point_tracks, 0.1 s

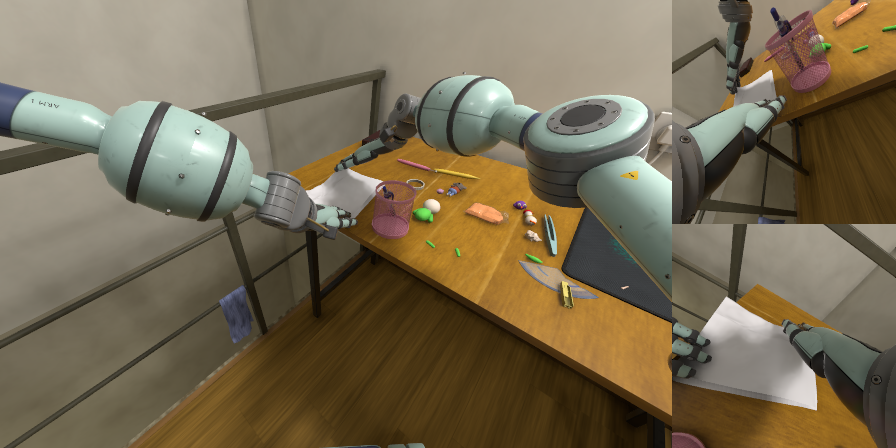R 76 -100 702, 0 85 52, -68 -38 62, 29, tips 55 104 74, 26 143 97, 4 153 102, -17 145 97. L -22 53 574, 2 75 66, -41 61 -68, 29, tips 55 -104 74, 27 -144 97, 4 -153 102, -18 -145 97. Camera 1124, 0 -78 -63
0: (367.0, 138.5, 0.639)
1: (371.2, 187.9, 0.686)
2: (357.1, 182.4, 0.717)
3: (0.055, 0.104, 0.074)
4: (0.026, 0.143, 0.097)
5: (0.004, 0.153, 0.102)
6: (-0.017, 0.145, 0.097)
10: (322.0, 202.7, 0.495)
11: (319.7, 255.4, 0.557)
12: (329.8, 240.0, 0.591)
13: (0.055, -0.104, 0.074)
14: (0.027, -0.144, 0.097)
15: (0.004, -0.153, 0.102)
16: (-0.018, -0.145, 0.097)

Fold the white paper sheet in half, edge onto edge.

0: (366.8, 143.2, 0.648)
1: (371.0, 191.6, 0.696)
2: (357.0, 186.0, 0.726)
3: (0.056, 0.104, 0.074)
10: (322.5, 205.8, 0.502)
11: (320.6, 256.7, 0.565)
12: (327.7, 246.5, 0.589)
15: (0.005, -0.142, 0.113)
